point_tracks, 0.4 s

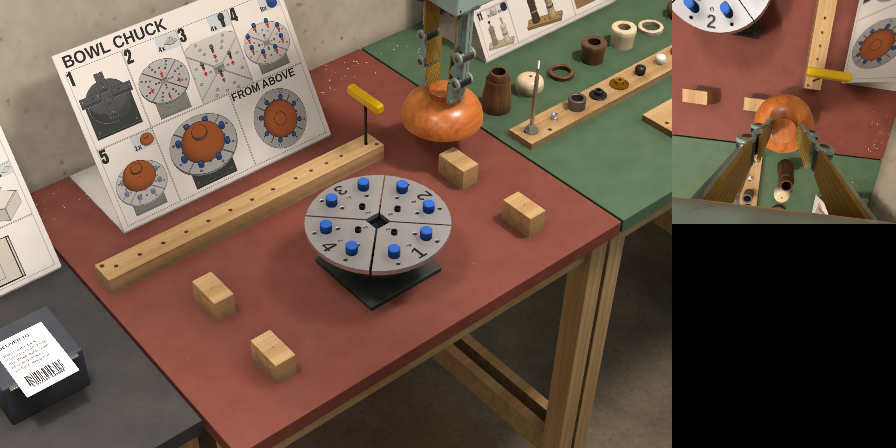R 180 -240 1868, 1 74 67, -61 -53 59, 48. Camera 1192, -3 -76 -65
0: (446.9, 17.0, 1.788)
1: (456.6, 88.4, 1.848)
2: (429.3, 70.0, 1.888)

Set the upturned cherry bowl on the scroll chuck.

0: (455.0, 29.3, 1.691)
1: (464.5, 103.7, 1.751)
2: (439.0, 87.2, 1.788)
